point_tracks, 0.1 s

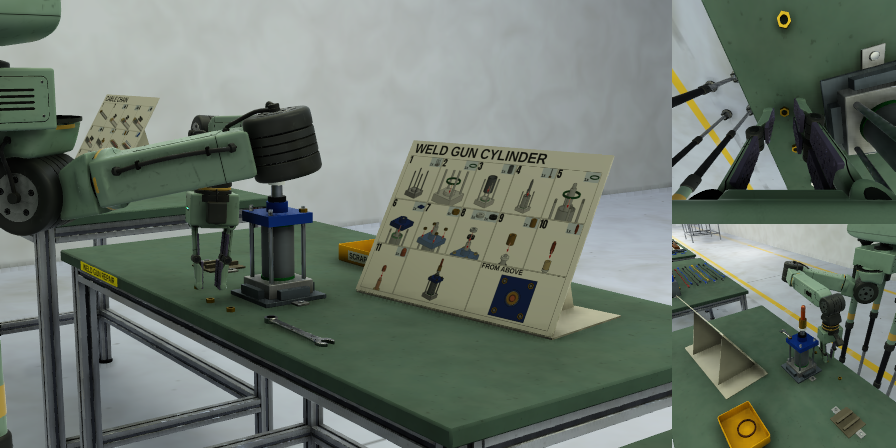R -218 93 1661, -5 99 11, 95 1 32, 24. Base. Camera 408, 0 -99 -17
0: (211.3, 207.8, 1.648)
1: (196.2, 276.9, 1.654)
2: (221.6, 276.7, 1.668)
base: (0.000, 0.000, 0.000)

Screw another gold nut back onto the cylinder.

0: (210.9, 217.2, 1.650)
1: (196.1, 286.4, 1.654)
2: (221.1, 285.8, 1.671)
